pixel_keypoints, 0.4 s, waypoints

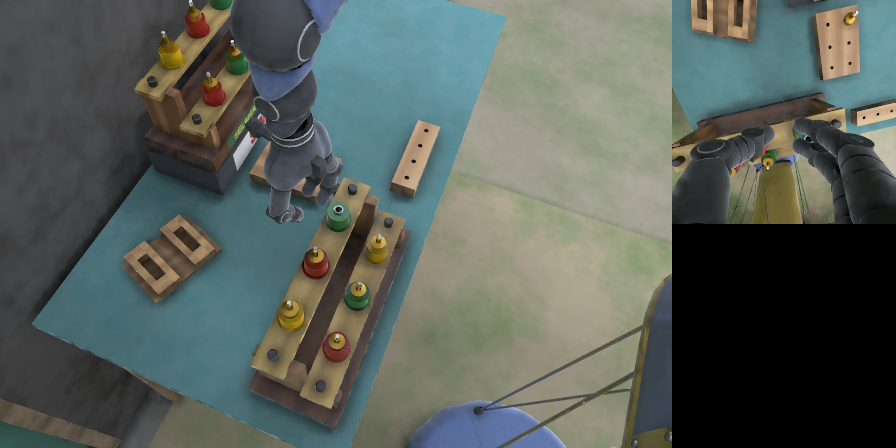R -50 -37 808, 4 46 89, 62 -71 34, 24, tips 0 -24 177, 15 22 178, -15 23 178. Base. Camera 944, 2 -50 -86

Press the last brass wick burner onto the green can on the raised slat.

R444345655442416639464396633t500500500i500500500m500500500 B500500500
